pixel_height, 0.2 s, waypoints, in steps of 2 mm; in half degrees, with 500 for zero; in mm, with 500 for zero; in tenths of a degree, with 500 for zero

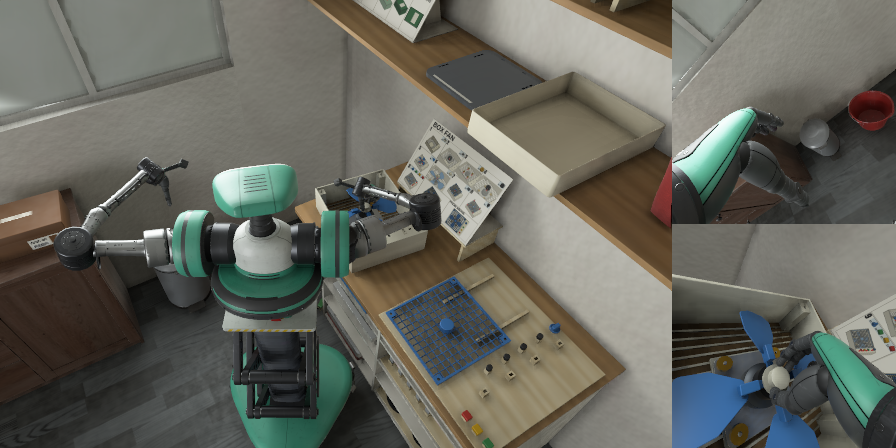R 112 1388 1354, 0 100 0, 39 0 92, 31, tips 15 24 124, 24 70 125, 6 70 125, -10 40 66, -21 39 59. L -612 1176 1213, 0 100 0, 42 0 -91, 96, tips 15 12 123, 21 -106 124, 4 -106 125, -13 -107 122, -28 -104 102. Base. Camera 2271, 0 74 67, 100 1 0

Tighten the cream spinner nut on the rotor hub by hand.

R364204441500503500498t500500500i500496500m499501500r500500500l500500499 L165191548500500500500
